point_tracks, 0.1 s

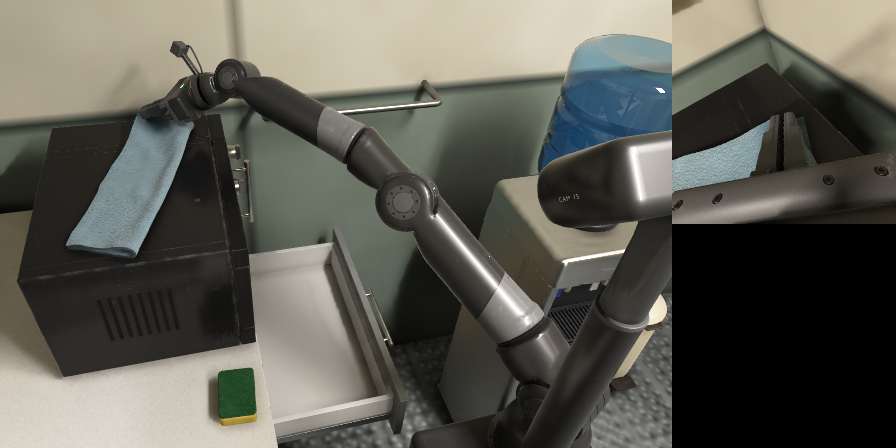R -390 -233 1155, -91 20 37, 17 -64 75, 4. Camera 1824, 4 -76 -65
0: (193.4, 93.8, 1.110)
1: (143.8, 113.2, 1.146)
2: (148.7, 107.6, 1.164)

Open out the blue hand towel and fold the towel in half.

0: (192.5, 97.3, 1.117)
1: (143.1, 116.7, 1.153)
2: (148.2, 110.7, 1.172)
